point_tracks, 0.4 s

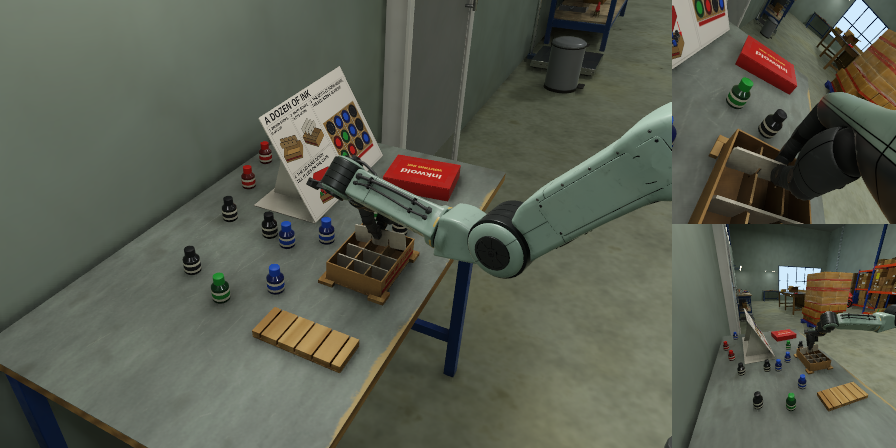R 100 16 1335, 9 77 63, 64 -54 55, 0, tips 20 49 148, 22 65 150, 8 54 76, -14 52 68. Base. Camera 842, -1 -83 -56
0: (376.0, 187.7, 1.259)
1: (375.9, 232.3, 1.330)
2: (381.1, 227.6, 1.341)
3: (0.020, 0.049, 0.148)
4: (0.022, 0.065, 0.150)
5: (0.008, 0.054, 0.076)
6: (-0.014, 0.052, 0.068)
base: (0.000, 0.000, 0.000)

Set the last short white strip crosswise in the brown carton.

0: (375.8, 199.3, 1.276)
1: (375.7, 242.8, 1.346)
2: (380.9, 238.0, 1.357)
3: (0.022, 0.063, 0.143)
4: (0.025, 0.051, 0.144)
